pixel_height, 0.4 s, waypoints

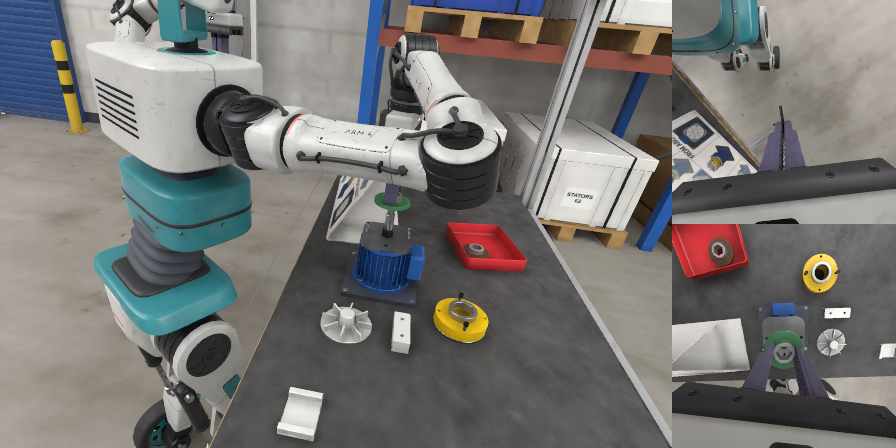R 140 313 725, 0 100 0, -34 0 -94, 36. L -296 196 1135, 0 100 0, -80 0 59, 4. Base. Camera 526, 4 48 88, 100 -8 0

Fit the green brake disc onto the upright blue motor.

R391199197500498500464 L221080330500500500497 B500500500
